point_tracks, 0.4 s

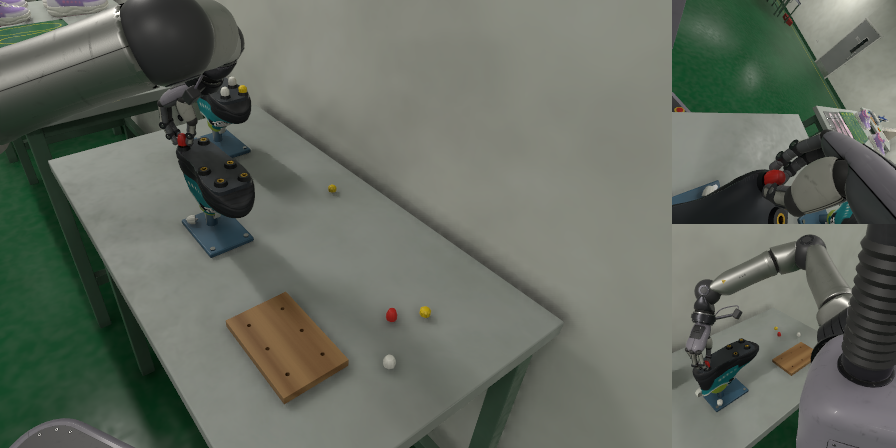R -268 -150 903, -1 80 60, -91 -25 33, 9, tips 12 28 104, 20 51 105, 4 49 105, -8 36 46. Base. Camera 619, 2 -80 -61
0: (169.5, 70.4, 0.832)
1: (189.0, 139.1, 0.899)
2: (175.5, 135.9, 0.908)
3: (0.012, 0.028, 0.104)
4: (0.020, 0.051, 0.105)
5: (0.004, 0.049, 0.105)
6: (-0.008, 0.036, 0.046)
base: (0.000, 0.000, 0.000)

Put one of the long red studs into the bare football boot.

0: (168.1, 69.7, 0.828)
1: (188.5, 139.0, 0.895)
2: (172.9, 134.5, 0.907)
3: (0.012, 0.024, 0.105)
4: (0.021, 0.054, 0.104)
5: (0.004, 0.052, 0.105)
6: (-0.008, 0.035, 0.047)
